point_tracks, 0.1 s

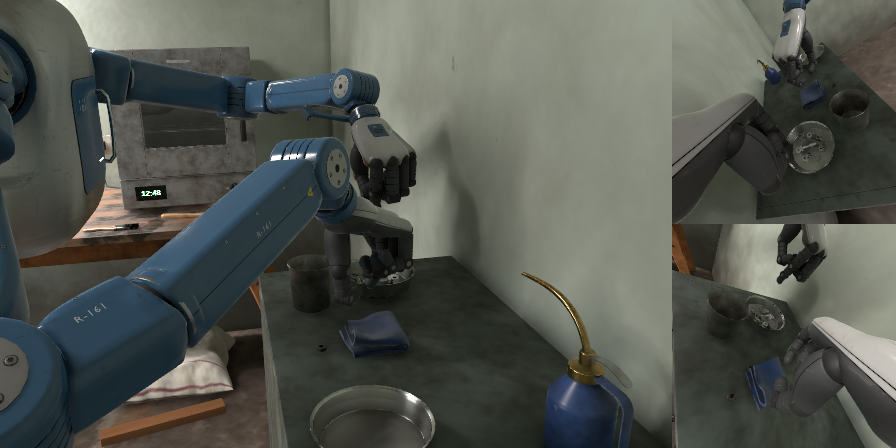R 46 114 907, 11 93 34, 56 -34 75, 14, tips 25 41 154, 24 92 157, 9 62 105, -14 57 94, -30 56 85. L 81 -21 1147, 5 97 25, -39 -21 90, 0, tips 30 -62 114, 25 -67 176, 8 -62 105, -14 -57 94, -32 -55 85. Camera 471, -2 -95 -30
0: (356.5, 224.5, 0.866)
1: (358.0, 298.8, 0.894)
2: (369.3, 289.5, 0.920)
3: (0.025, 0.041, 0.154)
4: (0.024, 0.092, 0.157)
5: (0.009, 0.062, 0.105)
6: (-0.014, 0.057, 0.094)
7: (-0.030, 0.056, 0.085)
10: (373.0, 153.6, 1.117)
11: (372.6, 211.6, 1.156)
12: (377.0, 213.5, 1.138)
13: (0.030, -0.062, 0.114)
14: (0.025, -0.067, 0.176)
15: (0.008, -0.062, 0.105)
16: (-0.014, -0.057, 0.094)
17: (-0.032, -0.055, 0.085)

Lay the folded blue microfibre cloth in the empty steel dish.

0: (361.6, 222.5, 0.866)
1: (362.2, 297.3, 0.892)
2: (368.4, 287.5, 0.923)
4: (0.024, 0.092, 0.156)
6: (-0.014, 0.058, 0.094)
7: (-0.030, 0.056, 0.084)
14: (0.024, -0.068, 0.177)
17: (-0.031, -0.056, 0.085)
